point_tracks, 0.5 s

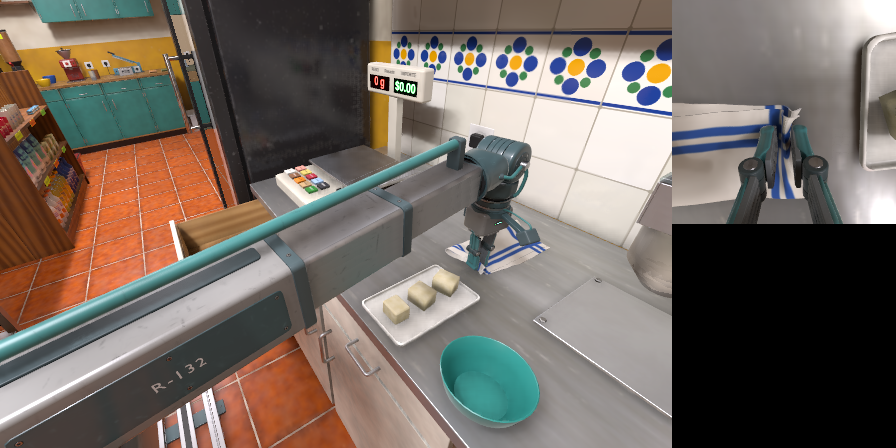R 302 77 671, 7 83 55, -92 27 -29, 12. Base. Camera 1335, -7 -83 -55
0: (487.8, 210.9, 0.605)
1: (482.5, 256.8, 0.675)
2: (470.7, 261.3, 0.666)
base: (0.000, 0.000, 0.000)

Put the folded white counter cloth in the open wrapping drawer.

0: (489.2, 205.2, 0.598)
1: (485.6, 251.4, 0.670)
2: (469.8, 257.4, 0.658)
